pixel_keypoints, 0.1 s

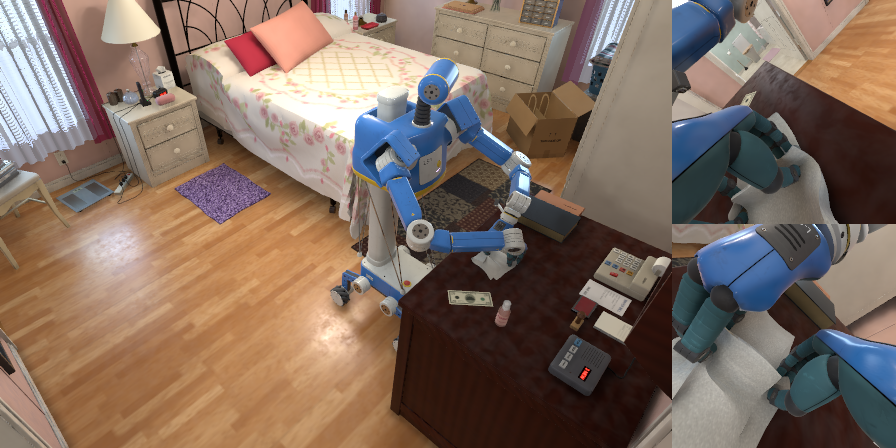R 695 151 1752, 3 76 65, 74 -45 49, 17, tips 16 33 123, 21 64 125, 4 66 125. L 624 102 1810, 2 76 65, 75 -44 49, 19, tips 15 -32 123, 21 -66 125, 4 -66 124. Base. Camera 2121, -2 -75 -66

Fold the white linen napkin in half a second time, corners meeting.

R681523501672559502675554499t500502500i500497500m500498500 L657504501653534499649538503t500499500i500502500m500501500 B500500500
